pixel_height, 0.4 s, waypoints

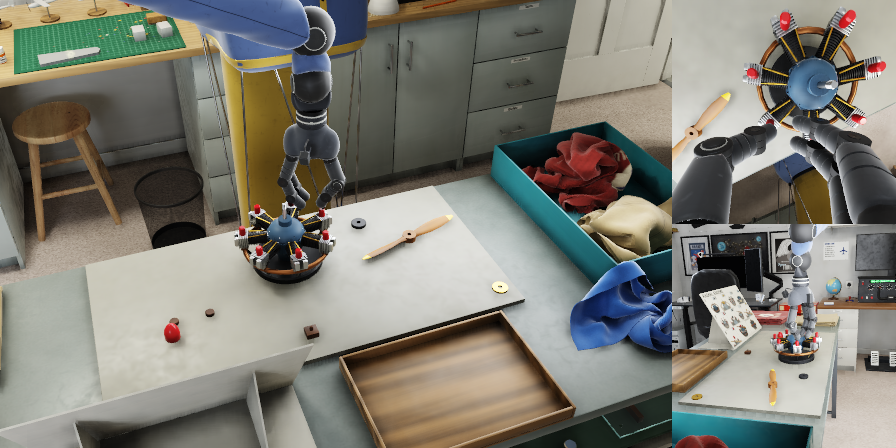R -62 877 1199, -3 100 -3, -98 -2 21, 18, tips 0 -21 177, 15 20 178, -15 19 178. Base. Camera 1014, -1 62 78, 100 1 0

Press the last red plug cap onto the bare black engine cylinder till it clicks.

R311199131500500500499t500500500i500500500m500500500 B500501500
